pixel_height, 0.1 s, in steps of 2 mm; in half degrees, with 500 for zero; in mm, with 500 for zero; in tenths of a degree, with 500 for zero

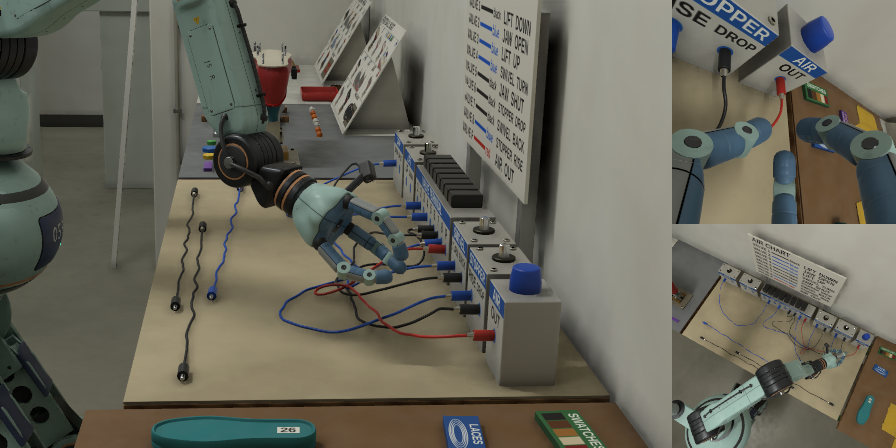R 81 445 1368, 77 43 -48, -34 -37 -87, 22, tips 0 -19 147, 16 10 147, -16 10 147. Base. Camera 1344, 1 28 96, 100 -2 0

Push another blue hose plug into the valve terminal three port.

R363257448505518506499t500500500i500500500m499500500 B500500500
